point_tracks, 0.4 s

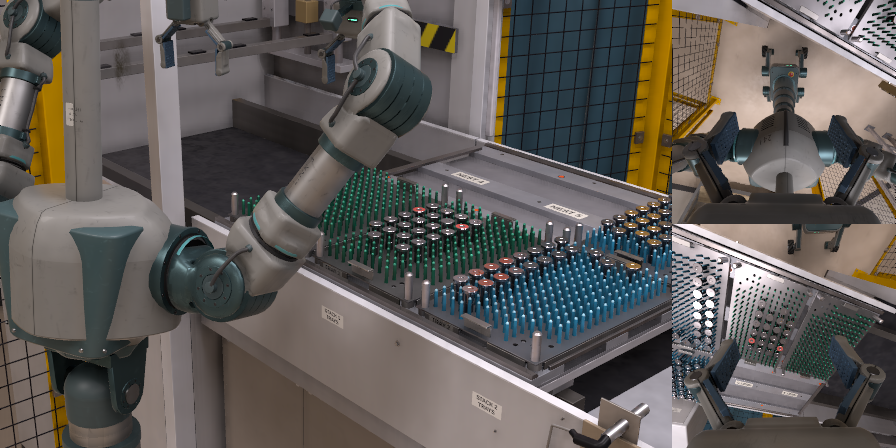R 36 -217 1606, -1 93 37, -89 -18 43, 96. L -233 -253 1677, -1 93 37, 89 18 -43, 96. Base. Camera 720, 1 -93 -37
0: (359.6, 9.4, 1.562)
1: (391.4, 90.4, 1.581)
2: (325.7, 81.4, 1.630)
10: (190.8, -3.5, 1.632)
11: (223.4, 74.1, 1.652)
12: (165.2, 66.1, 1.701)
base: (0.000, 0.000, 0.000)

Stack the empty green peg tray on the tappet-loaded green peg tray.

0: (360.8, 9.9, 1.561)
1: (392.5, 90.9, 1.581)
2: (326.7, 81.8, 1.630)
10: (192.0, -3.4, 1.632)
11: (224.5, 74.3, 1.652)
12: (166.3, 66.1, 1.701)
base: (0.021, -0.096, 0.163)
